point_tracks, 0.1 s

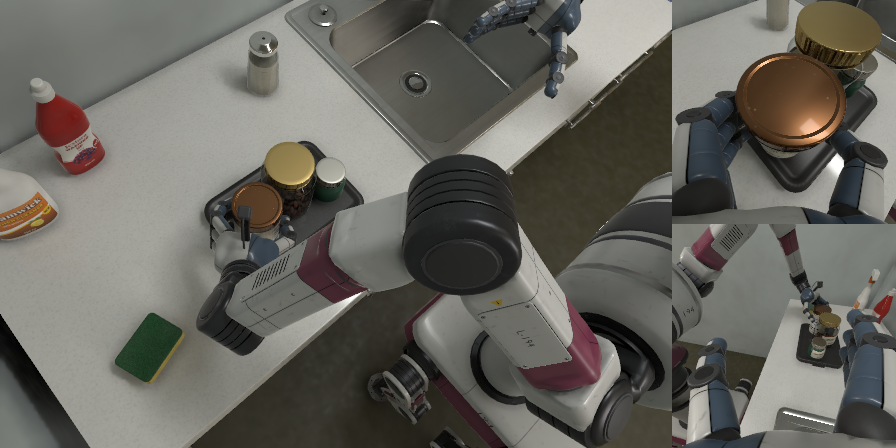R 277 -258 762, -62 75 -23, -77 -63 1, 126, tips 0 -75 145, 23 74 147, 0 74 147, -23 74 147. L -134 -7 814, -3 -54 84, 99 11 11, 71, tips 0 48 145, 23 -39 147, 0 -41 147, -23 -40 147. Camera 863, 15 -39 -91
0: (554.4, 5.4, 0.789)
1: (550.9, 86.0, 0.761)
2: (477.3, 26.5, 0.763)
3: (0.000, -0.075, 0.145)
4: (0.023, 0.074, 0.147)
5: (0.000, 0.074, 0.147)
6: (-0.023, 0.074, 0.147)
10: (244.9, 262.9, 0.713)
11: (281.6, 222.0, 0.819)
12: (226.0, 215.7, 0.809)
13: (0.000, 0.048, 0.145)
14: (0.023, -0.039, 0.147)
15: (0.000, -0.041, 0.147)
16: (-0.023, -0.040, 0.147)

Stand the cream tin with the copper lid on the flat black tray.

0: (554.5, 5.4, 0.789)
1: (551.1, 86.0, 0.761)
2: (477.5, 26.5, 0.763)
10: (245.4, 263.4, 0.713)
11: (282.9, 222.6, 0.819)
12: (225.7, 216.2, 0.810)
13: (0.000, 0.050, 0.145)
14: (0.023, -0.041, 0.147)
15: (0.000, -0.043, 0.147)
16: (-0.023, -0.042, 0.147)
